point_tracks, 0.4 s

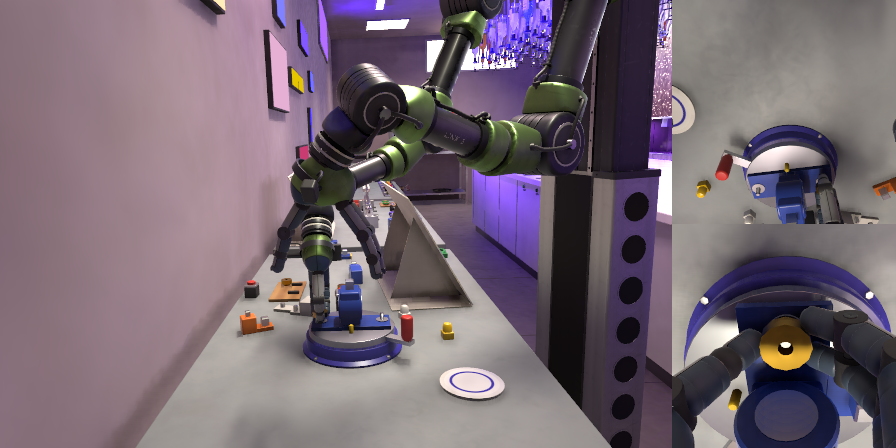R -31 171 974, 4 99 17, -2 -17 99, 21, tips 0 -20 146, 12 18 147, -12 18 147. L -14 57 705, 4 98 18, -96 -1 29, 126, tips 0 75 145, 12 -74 147, -12 -74 147. Base. Camera 415, -4 -98 -18
0: (316.2, 250.4, 0.954)
1: (319.0, 313.8, 0.954)
2: (319.3, 306.8, 0.994)
3: (0.000, -0.020, 0.146)
4: (0.012, 0.018, 0.147)
5: (-0.012, 0.018, 0.147)
10: (321.5, 178.8, 0.683)
11: (277.7, 261.7, 0.726)
12: (376.1, 265.3, 0.684)
13: (0.000, 0.075, 0.145)
14: (0.012, -0.074, 0.147)
15: (-0.012, -0.074, 0.147)
base: (0.000, 0.000, 0.000)

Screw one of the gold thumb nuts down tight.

0: (316.6, 250.3, 0.955)
1: (317.5, 312.3, 0.963)
2: (321.3, 307.8, 0.987)
3: (0.000, -0.013, 0.143)
4: (0.012, 0.013, 0.145)
5: (-0.012, 0.013, 0.145)
10: (321.7, 178.6, 0.683)
11: (277.9, 261.5, 0.726)
12: (376.3, 265.1, 0.684)
